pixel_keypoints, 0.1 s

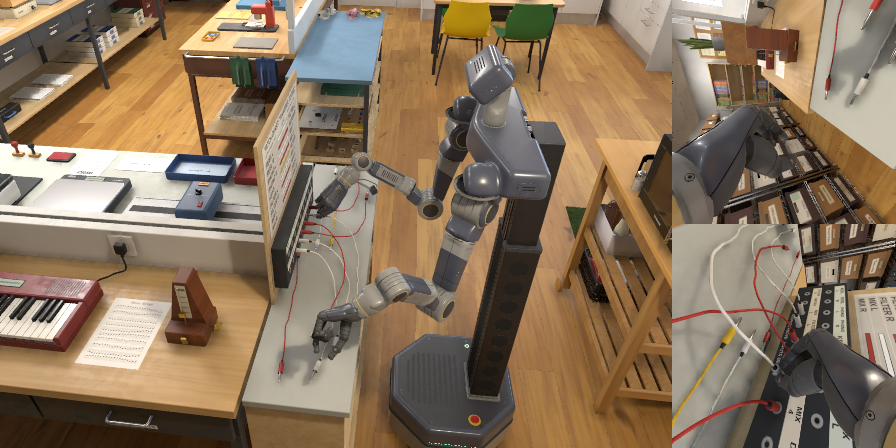R -57 -36 1876, -62 50 60, -26 60 -76, 0, tips 12 37 124, 16 58 125, 7 45 63, -10 43 56, -22 42 51. L -28 312 1295, -32 94 -6, 89 28 -37, 12, tips 15 -27 124, 15 -67 125, 6 -43 74, -10 -40 66, -22 -39 60. Base. Camera 1222, -1 -79 -61

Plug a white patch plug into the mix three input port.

R502456500t501507498i501492498m500500499r500500500l501499500 L503618500494692499481683501t500500500i500500500m500500500l500500500 B500500500
